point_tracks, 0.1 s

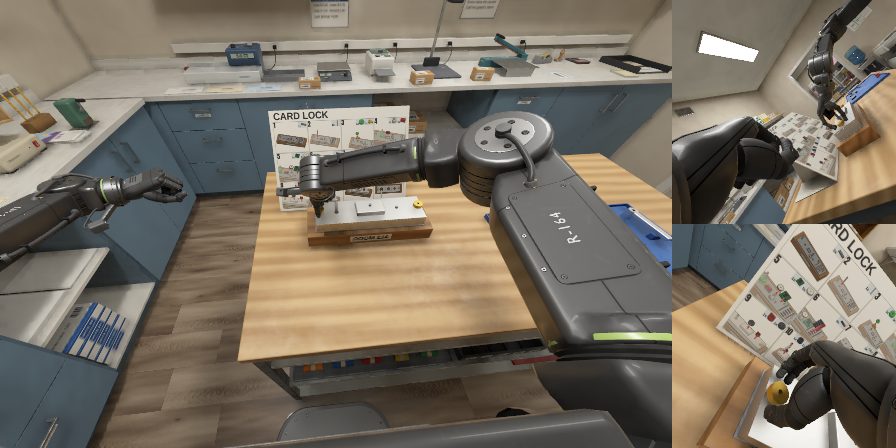R -48 -44 651, 0 67 74, 3 -74 67, 34, tips 12 16 105, 20 62 105, 5 63 105, -8 34 55, -18 33 50. L -365 -70 573, 59 23 77, -67 68 31, 0, tips 29 -54 85, 17 -35 54, 4 -34 54, -8 -32 49, -19 -32 46. Base. Head -5 48. Camera 552, 0 -67 -75
0: (315.3, 171.0, 0.563)
1: (317.1, 213.9, 0.633)
2: (318.7, 200.5, 0.670)
3: (0.012, 0.016, 0.105)
4: (0.020, 0.062, 0.105)
5: (0.005, 0.063, 0.105)
6: (-0.008, 0.034, 0.055)
7: (-0.018, 0.033, 0.050)
10: (123.0, 175.4, 0.481)
11: (184.3, 197.3, 0.576)
12: (188.2, 191.5, 0.570)
13: (0.029, -0.054, 0.085)
14: (0.017, -0.035, 0.054)
15: (0.004, -0.034, 0.054)
16: (-0.008, -0.032, 0.049)
17: (-0.019, -0.032, 0.046)
base: (0.000, 0.000, 0.000)
head: (-0.086, 0.838)

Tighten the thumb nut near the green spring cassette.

0: (315.7, 170.8, 0.563)
1: (321.7, 213.3, 0.635)
2: (314.8, 200.9, 0.668)
4: (0.020, 0.061, 0.105)
5: (0.005, 0.063, 0.106)
7: (-0.017, 0.033, 0.050)
10: (123.2, 175.3, 0.480)
11: (184.4, 197.3, 0.576)
12: (188.3, 191.5, 0.570)
13: (0.029, -0.055, 0.085)
14: (0.017, -0.035, 0.053)
16: (-0.008, -0.032, 0.050)
17: (-0.018, -0.031, 0.046)
